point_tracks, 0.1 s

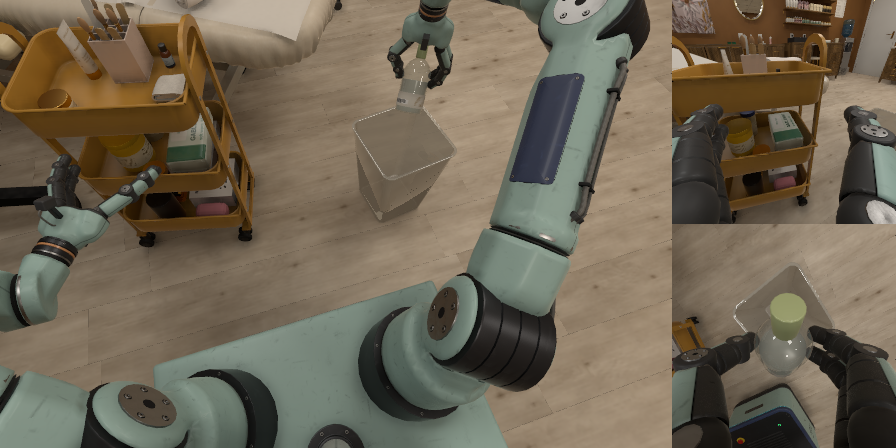R 212 -391 938, 3 37 93, 97 22 -12, 62, tips 0 -44 176, 15 39 178, -15 41 178. L -459 -108 725, 13 -82 56, 99 9 -10, 152, tips 0 92 177, 15 -91 178, -15 -91 178. Camera 1261, 0 -46 -89
0: (425.5, 34.4, 0.826)
1: (400.5, 70.9, 0.942)
2: (431.6, 76.3, 0.933)
3: (0.000, -0.044, 0.176)
4: (0.015, 0.039, 0.178)
5: (-0.015, 0.041, 0.178)
10: (76.5, 217.9, 0.657)
11: (148.0, 172.9, 0.716)
12: (68.8, 166.9, 0.733)
13: (0.000, 0.092, 0.177)
14: (0.015, -0.091, 0.178)
15: (-0.015, -0.091, 0.178)

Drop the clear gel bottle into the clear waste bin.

0: (423.5, 41.9, 0.842)
1: (401.9, 77.4, 0.957)
2: (427.0, 81.8, 0.950)
3: (0.000, -0.017, 0.169)
4: (0.015, 0.019, 0.173)
5: (-0.015, 0.018, 0.173)
10: (83.2, 222.8, 0.675)
11: (152.4, 178.4, 0.734)
12: (75.0, 172.4, 0.751)
